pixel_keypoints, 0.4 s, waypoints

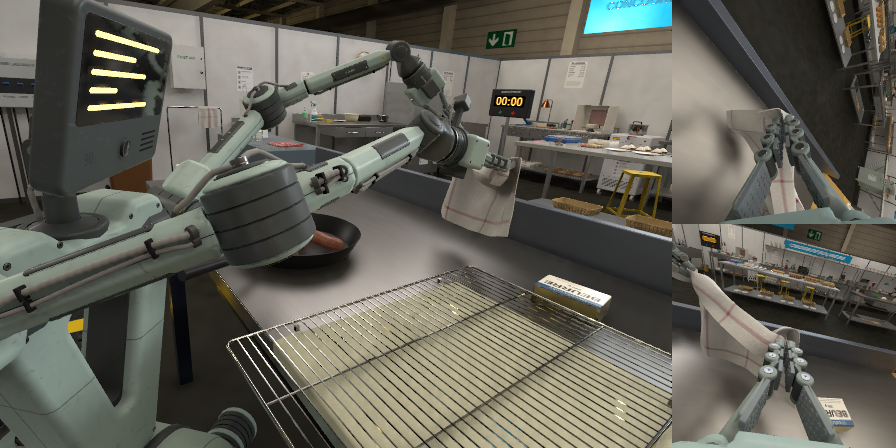R 318 -117 748, 78 9 62, 58 29 -76, 3. L 309 -251 999, 67 64 39, 73 -66 -17, 3. Camera 1268, 5 -95 -32

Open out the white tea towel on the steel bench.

R626391500655408503667411497 L591302500621348499612362500
